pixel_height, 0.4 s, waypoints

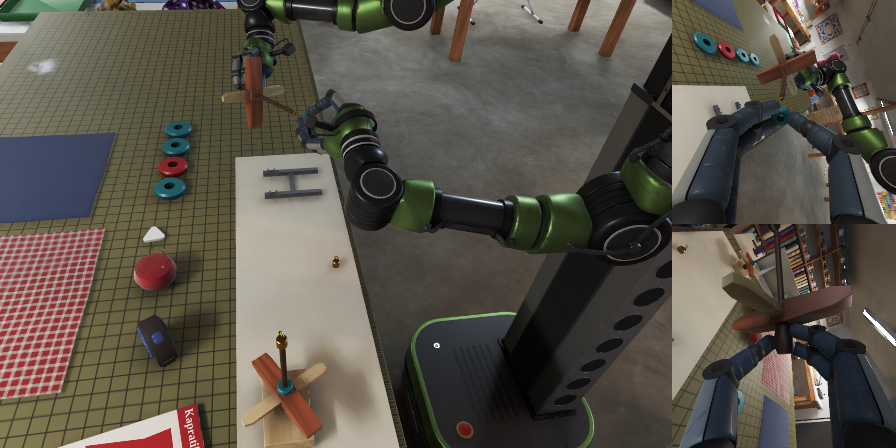R -161 479 877, -10 10 -99, -29 -95 -6, 14, tips 0 -16 145, 12 15 145, -12 14 146. L -25 445 720, -53 28 80, 36 -78 51, 8, tips 0 12 144, 12 -13 146, -12 -14 146. Base. Camera 712, 3 70 72, 100 -4 0

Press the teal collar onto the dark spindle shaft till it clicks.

R245087232500500500486t500515495i500488495m500486494 L307114268501500501492t500481491i500519491m500522489 B500500500
